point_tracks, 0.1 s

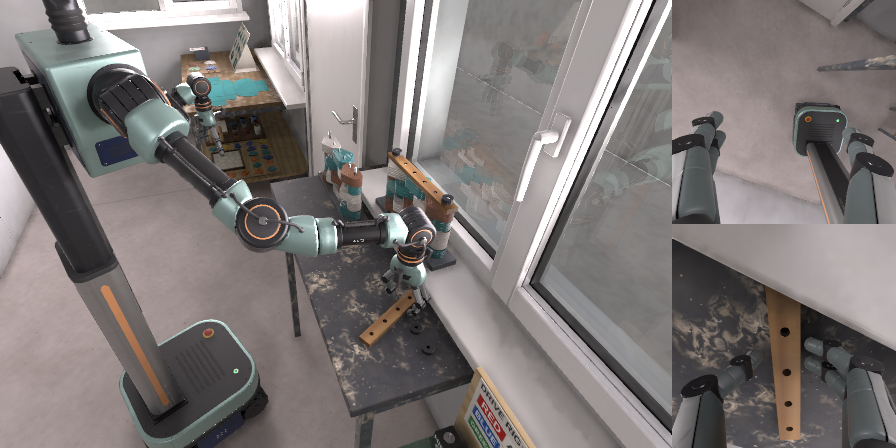R 166 191 980, 0 78 63, 72 43 -54, 46, tips 0 -33 146, 12 31 147, -12 30 147. L -476 -302 1522, 0 78 62, 65 47 -59, 126, tips 0 75 145, 12 -74 147, -12 -74 147. Base. Camera 782, 0 -78 -62
0: (407.7, 265.7, 0.904)
1: (391.5, 293.1, 0.997)
2: (413.1, 307.5, 0.962)
3: (0.000, -0.033, 0.146)
4: (0.012, 0.031, 0.147)
5: (-0.012, 0.030, 0.147)
10: (204.7, 114.8, 1.447)
11: (220.3, 151.5, 1.478)
12: (202.6, 138.0, 1.565)
13: (0.000, 0.075, 0.145)
14: (0.012, -0.074, 0.147)
15: (-0.012, -0.074, 0.147)
base: (0.000, 0.000, 0.000)

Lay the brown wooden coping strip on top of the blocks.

0: (407.5, 266.7, 0.908)
1: (391.4, 294.0, 1.001)
2: (413.0, 308.4, 0.965)
3: (0.000, -0.032, 0.146)
5: (-0.012, 0.031, 0.147)
10: (204.8, 114.8, 1.447)
11: (220.4, 151.4, 1.478)
12: (202.6, 138.0, 1.565)
